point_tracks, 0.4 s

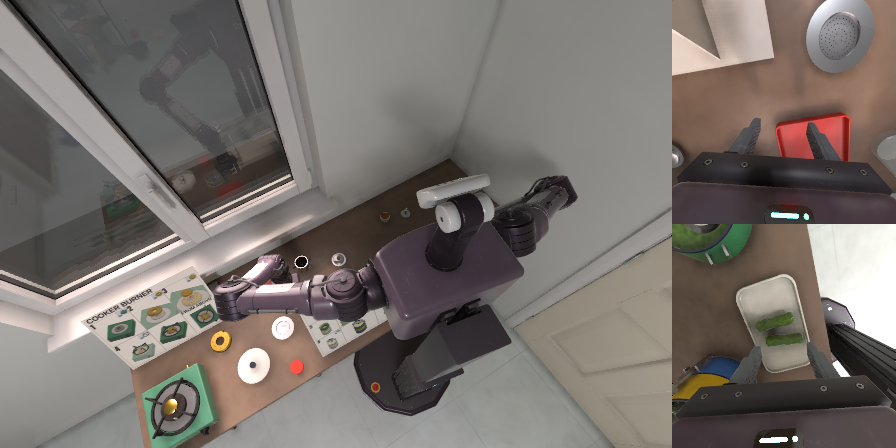R 460 190 1329, 9 51 85, 29 81 -51, 65. L -191 287 1341, 9 51 85, -97 25 -5, 66. Base. Camera 2118, -8 -51 -85
0: (450.3, 256.0, 1.227)
1: (439.3, 259.4, 1.351)
2: (448.7, 277.1, 1.307)
10: (283.7, 280.3, 1.239)
11: (280.2, 293.1, 1.339)
12: (299.8, 287.9, 1.343)
base: (0.000, 0.000, 0.000)

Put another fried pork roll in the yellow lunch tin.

0: (450.5, 256.2, 1.226)
1: (438.5, 258.0, 1.354)
2: (449.6, 278.8, 1.303)
10: (283.7, 280.4, 1.238)
11: (280.3, 293.2, 1.338)
12: (299.9, 287.9, 1.343)
